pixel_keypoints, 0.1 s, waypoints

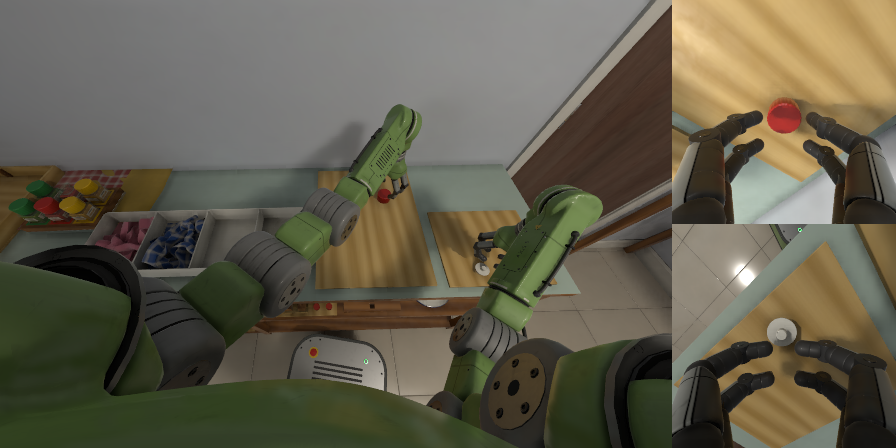R 450 103 653, 0 53 85, -79 -51 32, 21, tips 18 -18 131, 18 19 131, -18 18 130, -18 -18 130. L 177 -128 780, 5 48 88, -65 -65 39, 47, tips 19 32 146, 18 -32 146, -18 -32 146, -18 31 146. Base. Head 9 57. Camera 661, 0 -54 -84

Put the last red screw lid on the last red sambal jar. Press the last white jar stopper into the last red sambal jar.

R680524501661560497644545502t500500500i500500500m500500500r500500500 L555407499541435502558453497t500500500i500499500m500501499r500500500 B500500500 E501500
